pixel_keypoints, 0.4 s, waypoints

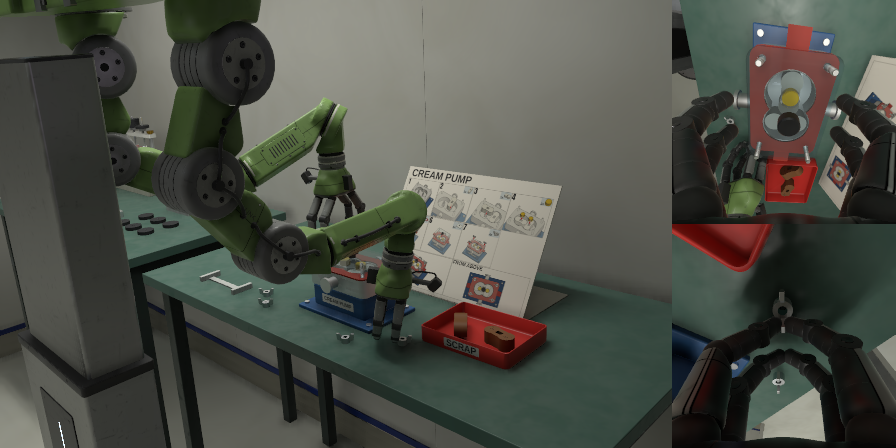R 102 218 1305, -10 94 32, -19 29 -94, 0, tips 19 -8 146, 18 7 146, -18 6 147, -18 -5 147. L 6 20 1456, 9 96 27, 66 -26 70, 97, tips 18 57 147, 18 -56 147, -18 -56 147, -18 58 147. Base. Camera 1465, -7 -96 -29

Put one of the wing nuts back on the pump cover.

R555563495548643495547650495t500509496i500487494m500484492r500516492 L459445534477512528458529534t500490500i500519500m500519500r500482499 B500500500
